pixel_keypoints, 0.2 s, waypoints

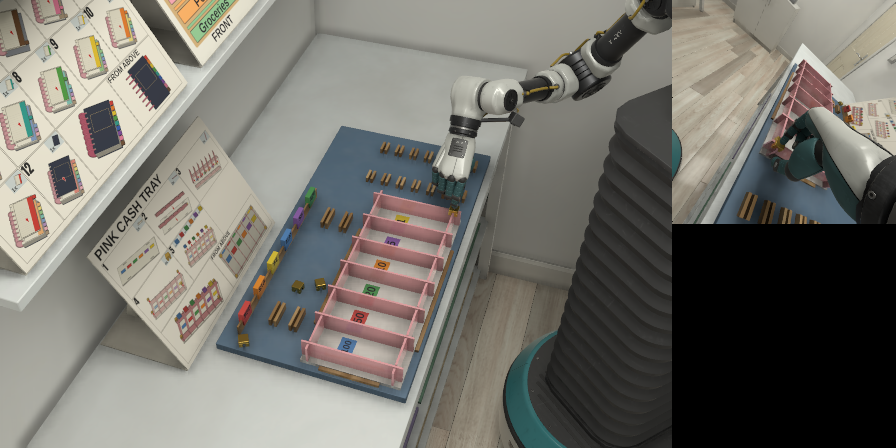R 259 -55 1728, 0 75 66, -35 62 -70, 12, tips 15 27 125, 15 65 124, 7 43 73, -10 40 66, -21 39 59. Base. Camera 1261, -2 -71 -70

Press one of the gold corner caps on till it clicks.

R624398505622456507617472505t500500500i500505502m500500500r500500500l500500499
